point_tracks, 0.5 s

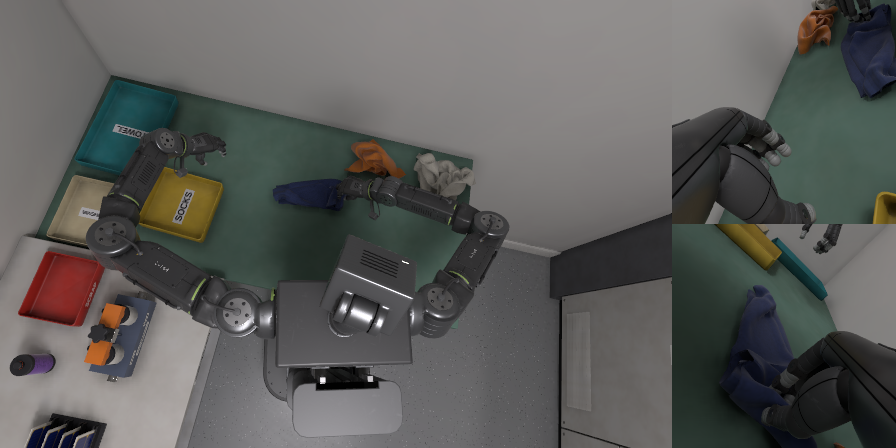R 21 -93 1281, -30 21 93, -87 -46 -18, 4, tips 13 27 105, 20 44 106, 3 43 105, -10 39 102, -23 40 92. L -372 -201 1162, -4 26 97, -83 53 -17, 45, tips 13 -10 104, 18 -68 105, 3 -68 105, -10 -68 102, -23 -70 92. Base. Camera 1213, 11 -30 -95
0: (353.5, 184.3, 1.169)
1: (344.3, 196.8, 1.283)
2: (338.1, 193.5, 1.279)
3: (0.013, 0.027, 0.105)
4: (0.020, 0.044, 0.106)
5: (0.003, 0.043, 0.105)
6: (-0.010, 0.039, 0.102)
7: (-0.023, 0.040, 0.092)
10: (200.6, 138.4, 1.046)
11: (203.0, 162.3, 1.156)
12: (222.1, 151.6, 1.167)
13: (0.013, -0.010, 0.104)
14: (0.018, -0.068, 0.105)
15: (0.003, -0.068, 0.105)
16: (-0.010, -0.068, 0.102)
17: (-0.023, -0.070, 0.092)
base: (0.000, 0.000, 0.000)

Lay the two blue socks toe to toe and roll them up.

0: (342.6, 176.3, 1.151)
1: (346.7, 193.8, 1.262)
2: (340.9, 192.3, 1.264)
3: (0.014, 0.047, 0.098)
4: (0.017, 0.034, 0.102)
5: (0.004, 0.039, 0.103)
14: (0.017, -0.069, 0.105)
